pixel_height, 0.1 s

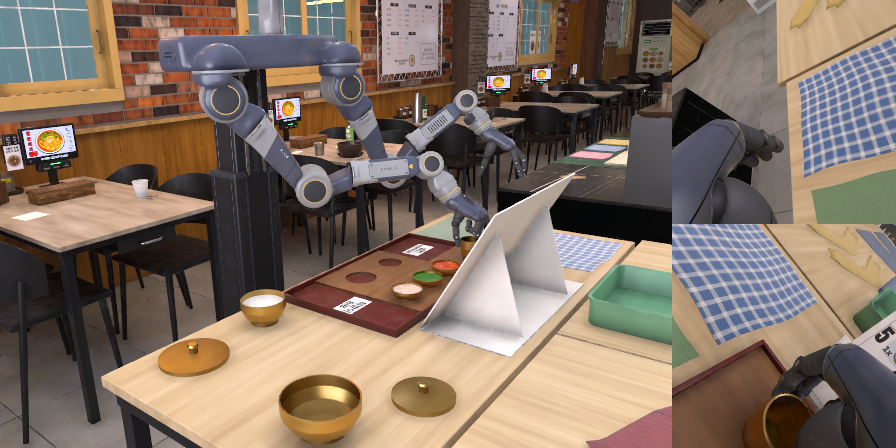R 338 492 1445, 0 100 0, 96 0 -27, 45, tips 14 14 124, 24 73 126, 6 76 125, -10 42 56, -22 41 51. L 482 364 1711, 0 100 0, -94 0 35, 96, tips 15 12 123, 21 -106 124, 4 -106 125, -13 -107 122, -28 -104 102. Base. Camera 547, -1 28 96, 100 4 0

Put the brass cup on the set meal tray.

R470242054500500500501t500498500i500502500m500501500r500500500l500500500 L500172183 B500500500
